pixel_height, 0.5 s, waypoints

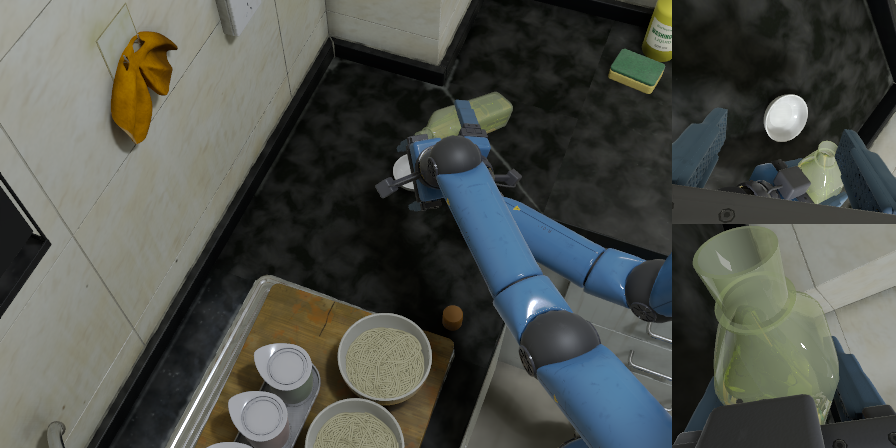R 146 1269 1005, -13 16 98, 26 -95 19, 66. L 53 1194 829, -25 84 48, -16 -52 84, 92. Camera 1358, -6 85 52, 100 7 0

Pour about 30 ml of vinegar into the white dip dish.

R456123080509500488490 L411176165500500500500
